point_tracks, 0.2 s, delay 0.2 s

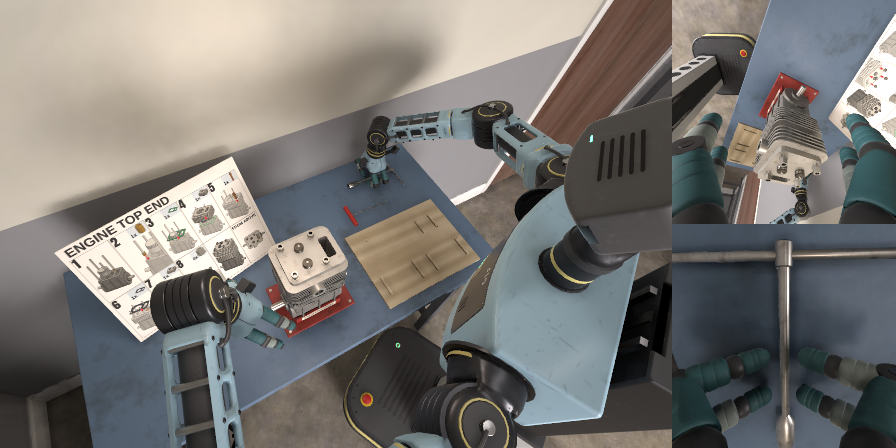R 117 -152 1213, -5 54 84, 48 75 -45, 21, tips 19 -18 109, 19 19 109, -19 18 108, -19 -18 109. L -144 159 626, 12 30 95, -83 -50 27, 112, tips 19 66 131, 19 -66 131, -19 -66 131, -19 66 131. Base. Camera 923, 6 -54 -84
0: (374.0, 154.6, 1.112)
1: (365.7, 175.0, 1.222)
2: (371.9, 183.1, 1.204)
3: (0.019, -0.018, 0.109)
4: (0.019, 0.019, 0.109)
5: (-0.019, 0.018, 0.108)
6: (-0.019, -0.018, 0.109)
10: (225.8, 307.2, 0.512)
11: (226.3, 291.9, 0.643)
12: (283.0, 333.7, 0.608)
13: (0.019, 0.066, 0.131)
14: (0.019, -0.066, 0.131)
15: (-0.019, -0.066, 0.131)
16: (-0.019, 0.066, 0.131)
base: (0.000, 0.000, 0.000)

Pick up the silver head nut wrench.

0: (373.8, 155.4, 1.115)
1: (365.6, 175.5, 1.225)
2: (371.8, 183.8, 1.207)
5: (-0.019, 0.019, 0.109)
6: (-0.019, -0.019, 0.109)
10: (225.8, 307.2, 0.512)
11: (226.3, 292.0, 0.643)
12: (283.0, 333.7, 0.608)
14: (0.019, -0.065, 0.131)
